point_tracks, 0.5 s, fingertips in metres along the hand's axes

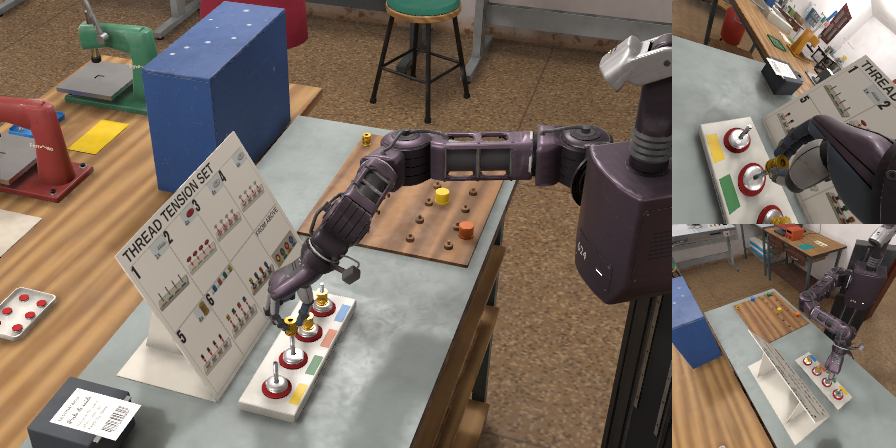R -74 160 1565, 2 83 56, -98 12 -14, 13, tips 12 26 104, 19 51 104, 6 53 105, -8 36 47, -18 35 43. Base. Camera 1127, -2 -82 -57
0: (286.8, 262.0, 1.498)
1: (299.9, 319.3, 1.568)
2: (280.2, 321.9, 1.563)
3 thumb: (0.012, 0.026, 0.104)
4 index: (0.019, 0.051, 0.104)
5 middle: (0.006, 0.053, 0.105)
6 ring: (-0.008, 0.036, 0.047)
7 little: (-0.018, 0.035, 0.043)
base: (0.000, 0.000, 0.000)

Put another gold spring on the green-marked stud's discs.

0: (287.9, 264.7, 1.504)
1: (297.0, 322.2, 1.573)
2: (285.0, 323.7, 1.570)
3 thumb: (0.013, 0.036, 0.101)
4 index: (0.019, 0.048, 0.104)
5 middle: (0.006, 0.046, 0.103)
7 little: (-0.018, 0.034, 0.044)
